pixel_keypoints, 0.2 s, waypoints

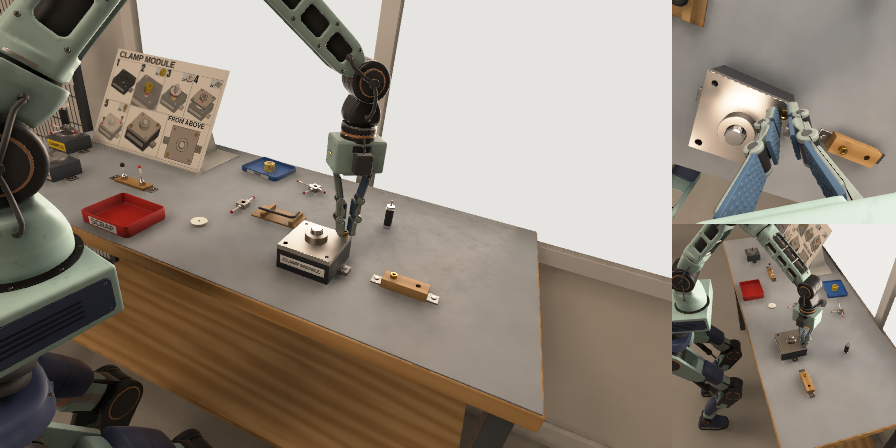R 21 2 789, -10 87 49, 96 -5 28, 11. Base. Camera 468, 11 -86 -49

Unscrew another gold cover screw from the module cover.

R516417499505502497512498503 B500500500
